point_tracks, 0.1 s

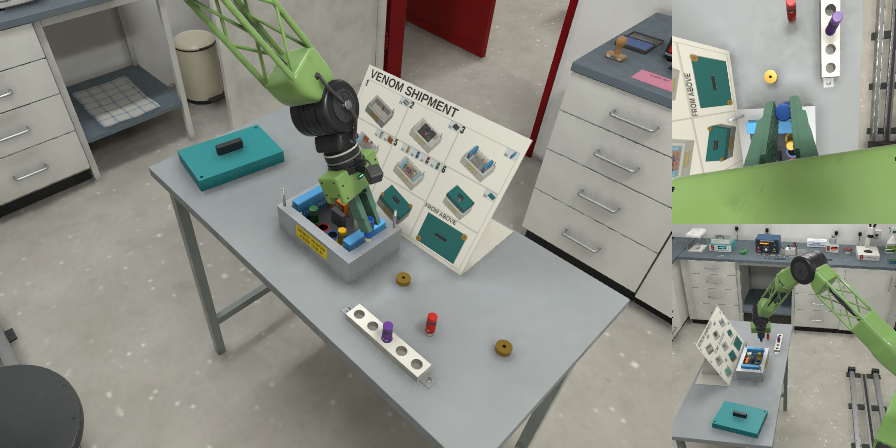R 67 9 982, 36 84 41, -62 54 -56, 17. Base. Camera 818, -1 -73 -68
0: (348.7, 171.5, 0.932)
1: (376.5, 222.7, 0.992)
2: (365.1, 233.4, 0.972)
base: (0.000, 0.000, 0.000)

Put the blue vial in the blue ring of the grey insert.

0: (330.1, 156.6, 0.967)
1: (353.8, 210.8, 1.019)
2: (346.7, 215.8, 1.009)
